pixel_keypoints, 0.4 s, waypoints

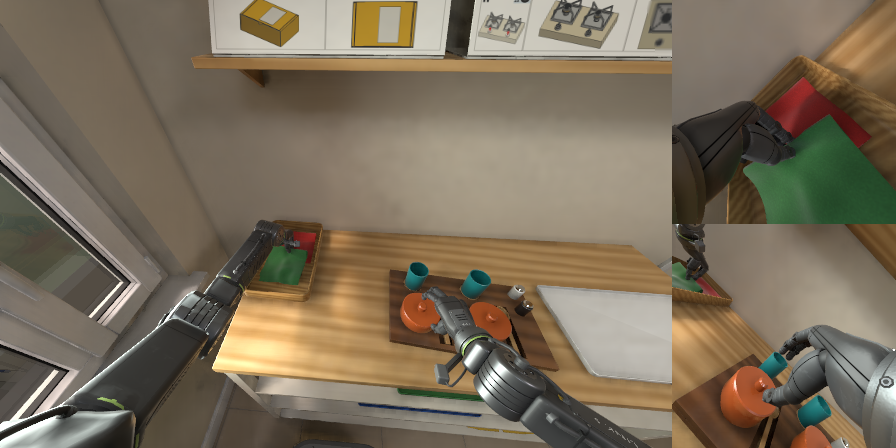R 225 208 531, -5 34 94, -9 -94 34, 52, tips 12 7 105, 20 72 105, 5 72 105, -9 34 55, -18 33 50. L -174 94 842, 0 75 67, -10 66 -74, 0, tips 12 -32 105, 20 -42 106, 4 -45 107, -9 -36 47, -18 -35 43. Base. Head 4 42. Camera 1529, 0 -74 -67

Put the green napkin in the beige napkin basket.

R622631500597652502590607498t500501500i500500500l500500499 L448501502453539502454533502t502485494i498507497m501507495r500501500l501501501 B500500500
